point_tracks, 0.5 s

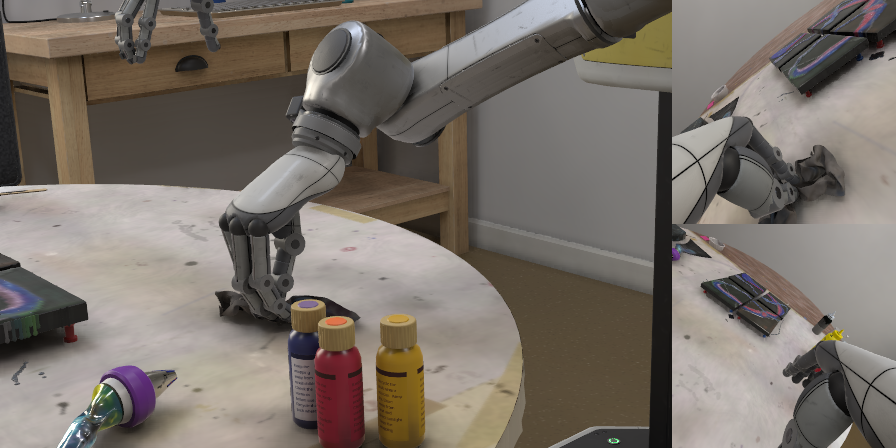R -211 -235 1440, 5 96 26, -78 20 -59, 104, tips 9 -10 133, 25 112 135, 7 113 135, -11 113 131. L -62 73 1015, 5 96 26, 76 -21 62, 0, tips 17 -43 134, 26 -56 136, 5 -53 136, -11 -52 131. Camera 357, -5 -96 -26
0: (168.1, -46.5, 1.408)
1: (215.6, 41.6, 1.476)
2: (134.8, 51.5, 1.403)
3: (0.009, -0.010, 0.133)
4: (0.025, 0.112, 0.135)
5: (0.007, 0.113, 0.135)
6: (-0.011, 0.113, 0.131)
10: (260.0, 176.5, 0.983)
11: (276.7, 298.7, 1.021)
12: (259.8, 304.1, 1.008)
13: (0.017, -0.043, 0.134)
14: (0.026, -0.056, 0.136)
15: (0.005, -0.053, 0.136)
16: (-0.011, -0.052, 0.131)

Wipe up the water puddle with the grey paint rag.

0: (168.3, -46.5, 1.408)
1: (215.6, 41.7, 1.476)
2: (134.8, 51.4, 1.403)
10: (260.0, 176.5, 0.983)
11: (276.8, 298.7, 1.021)
12: (259.7, 304.1, 1.008)
13: (0.020, -0.069, 0.123)
14: (0.021, -0.038, 0.129)
15: (0.005, -0.044, 0.131)
